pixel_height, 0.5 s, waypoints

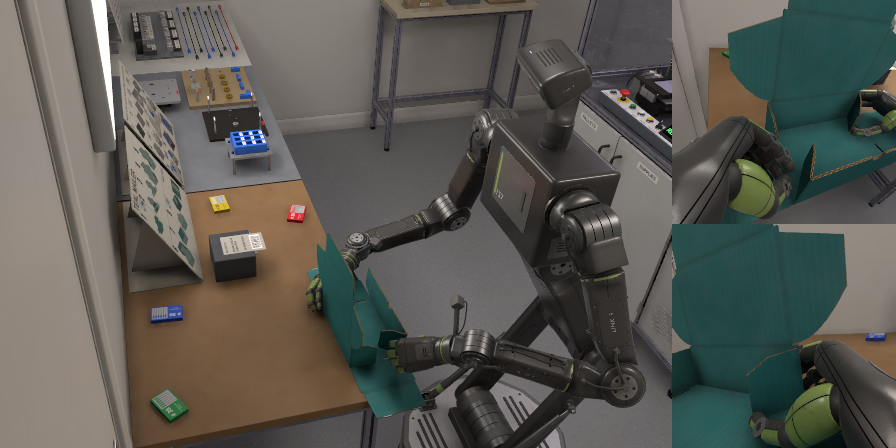R 41 1262 1331, 5 51 -86, -81 -49 -34, 58, tips 32 18 123, 21 90 125, 4 91 125, -12 85 122, -27 87 109. L 202 1222 1167, -19 71 68, 97 3 24, 0, tips 10 -45 119, 21 -58 124, 4 -57 123, -12 -57 122, -27 -59 109. Base. Camera 1278, 2 60 80, 100 -4 0

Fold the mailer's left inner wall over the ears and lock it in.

R333311005502500503513t483486502i500499500m500499500r500500500l500500500 L420369063492498505539t504528506i500480501m500479502r500479500l500478500 B500500500
